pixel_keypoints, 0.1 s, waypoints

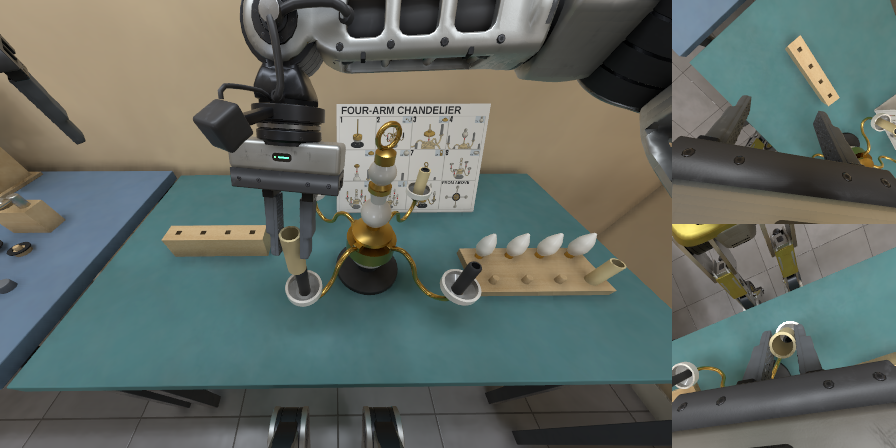R -54 26 277, -6 92 39, -99 -11 10, 25. L -354 -91 256, -8 53 84, 77 -50 39, 76. Base. Head 0 46. Camera 477, 0 -70 -72

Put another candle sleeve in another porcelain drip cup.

R457378541466528540451526530 L084163502242357501138403502 B500500500 E501499
